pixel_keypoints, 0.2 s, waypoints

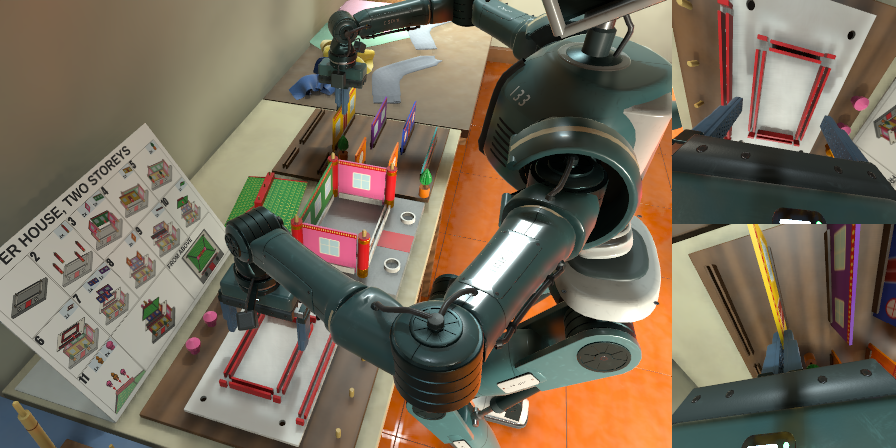R 16 -297 1354, 0 75 66, 95 20 -23, 3. L -108 171 837, 0 75 66, -95 -20 23, 110. Base. Camera 749, 0 -76 -65

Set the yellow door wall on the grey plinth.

R506250492502318492508319493 L424582500 B500500500
